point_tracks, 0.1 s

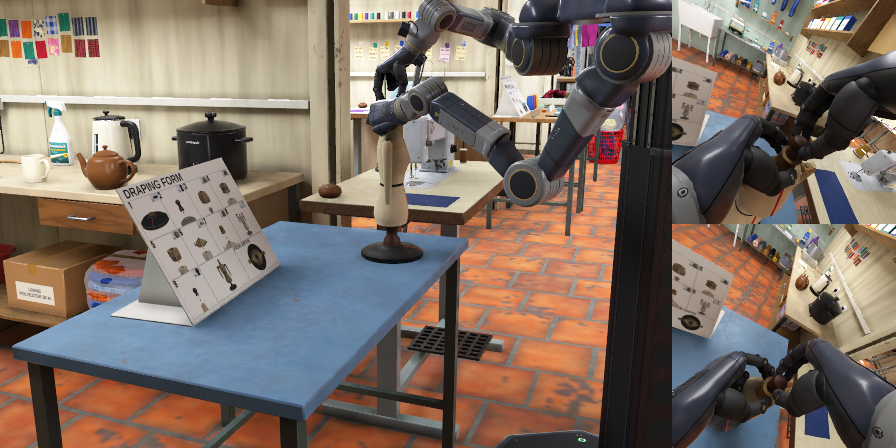R 136 -299 1742, 1 97 23, -81 -13 58, 18, tips 13 30 124, 24 64 125, 6 63 125, -10 43 56, -22 42 51. L 134 -253 1749, 22 20 96, 97 4 -23, 27, tips 14 -25 124, 24 -65 125, 6 -67 125, -10 -43 56, -22 -42 51. Base. Camera 520, -1 -97 -24
0: (390.8, 51.1, 1.715)
1: (396.9, 101.7, 1.731)
2: (383.7, 101.2, 1.753)
3: (0.013, 0.030, 0.124)
4: (0.024, 0.064, 0.125)
5: (0.006, 0.063, 0.125)
6: (-0.010, 0.043, 0.056)
7: (-0.022, 0.042, 0.051)
10: (381.9, 102.9, 1.635)
11: (398.9, 120.4, 1.744)
12: (380.2, 120.3, 1.755)
13: (0.014, -0.025, 0.124)
14: (0.024, -0.065, 0.125)
15: (0.006, -0.067, 0.125)
16: (-0.010, -0.043, 0.056)
17: (-0.022, -0.042, 0.051)
base: (0.000, 0.000, 0.000)

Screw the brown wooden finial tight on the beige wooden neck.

0: (390.1, 51.7, 1.714)
1: (393.6, 102.2, 1.735)
2: (385.7, 101.8, 1.749)
3: (0.020, 0.053, 0.116)
4: (0.022, 0.054, 0.122)
5: (0.006, 0.054, 0.121)
6: (-0.010, 0.042, 0.056)
10: (381.7, 103.1, 1.634)
11: (395.7, 120.5, 1.745)
12: (382.9, 120.4, 1.753)
13: (0.016, -0.046, 0.118)
14: (0.023, -0.055, 0.122)
15: (0.006, -0.053, 0.119)
16: (-0.011, -0.043, 0.055)
17: (-0.021, -0.042, 0.051)
